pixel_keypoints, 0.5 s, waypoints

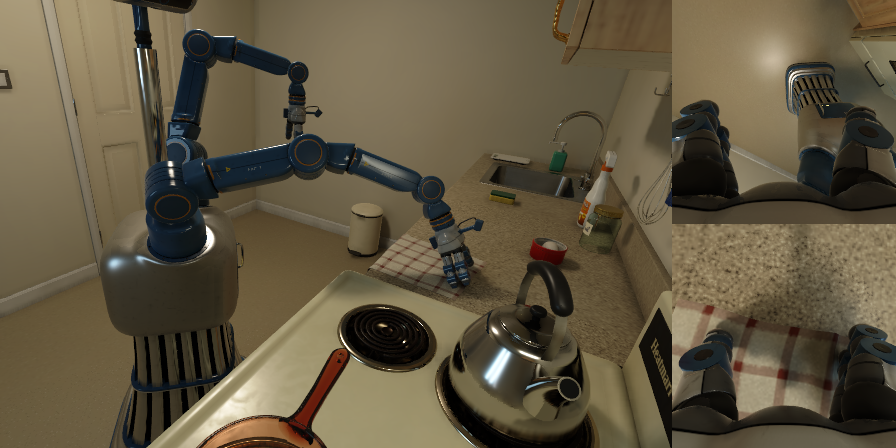R 325 110 937, 44 90 6, -46 28 -84, 110, tips 0 -62 120, 15 70 117, -15 70 117. L -144 -307 1314, -8 91 40, 27 41 -87, 115, tips 0 72 116, 15 -71 117, -15 -71 117. Camera 471, 8 -91 -40

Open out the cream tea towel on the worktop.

R606502502630551504620581497t500500499i500500500m499499500 L460319500
